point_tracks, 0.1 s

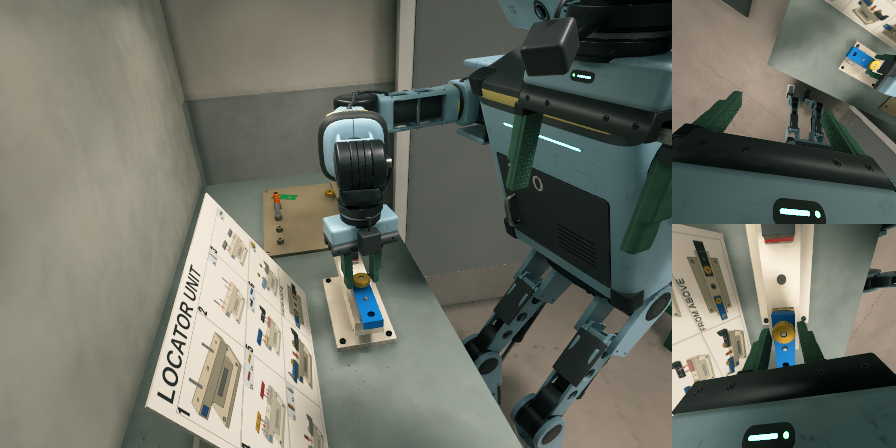R 44 91 673, 5 85 52, 94 -21 26, 36. L 203 -19 338, 6 86 51, -36 -46 81, 110. Base. Camera 1407, -5 -86 -51
0: (359.4, 216.1, 0.610)
1: (345.1, 280.1, 0.665)
2: (375.4, 272.0, 0.680)
10: (612.1, 51.0, 0.276)
11: (514.4, 173.9, 0.390)
12: (644.9, 238.1, 0.285)
base: (0.000, 0.000, 0.000)

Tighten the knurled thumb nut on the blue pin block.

0: (359.4, 216.1, 0.610)
1: (343.4, 281.0, 0.663)
2: (377.0, 271.2, 0.682)
